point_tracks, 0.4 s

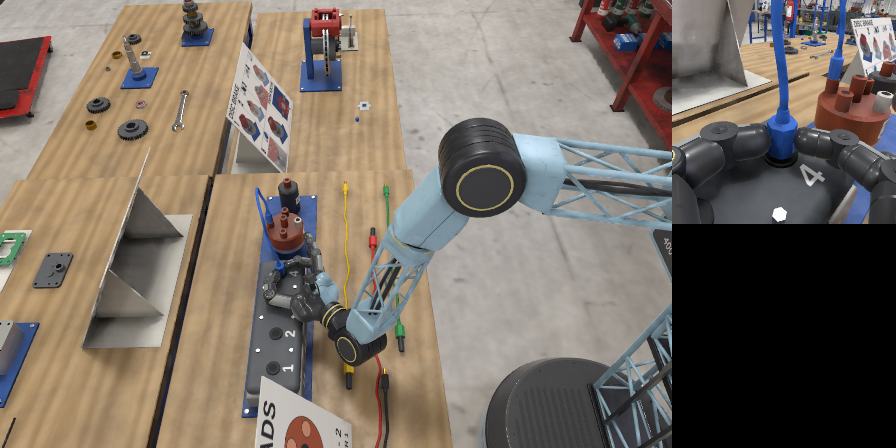R -132 106 1173, -66 -49 57, 74 -53 41, 17, tips 0 -22 158, 30 95 176, 0 18 161, -30 95 176. Camera 1928, -3 -64 -77
0: (311.6, 296.4, 1.105)
1: (273.6, 271.9, 1.166)
2: (285.7, 263.1, 1.181)
3: (0.000, -0.022, 0.158)
4: (0.030, 0.095, 0.176)
5: (0.000, 0.018, 0.161)
6: (-0.030, 0.095, 0.176)

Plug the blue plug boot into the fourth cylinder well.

0: (310.2, 293.9, 1.103)
1: (269.2, 271.1, 1.160)
2: (286.9, 258.4, 1.181)
3: (0.000, -0.030, 0.158)
4: (0.030, 0.112, 0.167)
5: (0.000, 0.027, 0.160)
6: (-0.030, 0.111, 0.167)
